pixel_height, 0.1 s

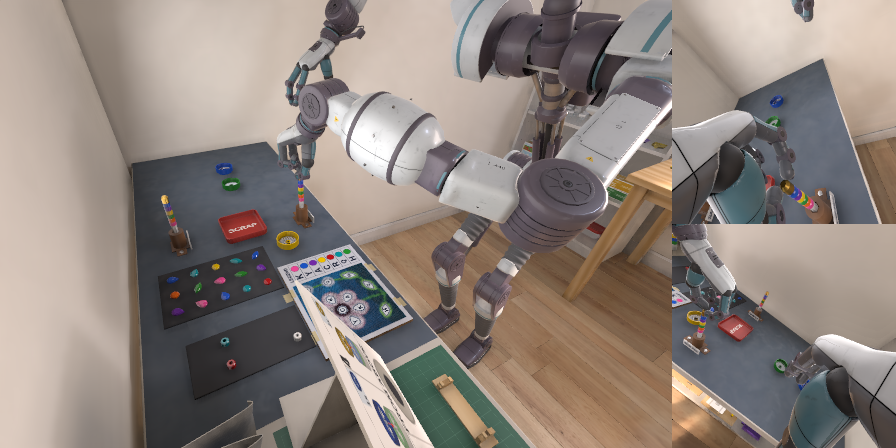R -63 295 1092, 0 100 0, -83 0 -55, 119, tips 21 -13 152, 30 130 154, 6 130 155. L -90 414 771, 0 100 0, 75 0 -66, 0, tips 14 -47 134, 38 -67 136, 9 -55 88. Base. Camera 557, 2 59 81, 100 -3 0

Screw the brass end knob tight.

R313096261 L297176143500500500501t501505499i499495500m500500500 B500500500
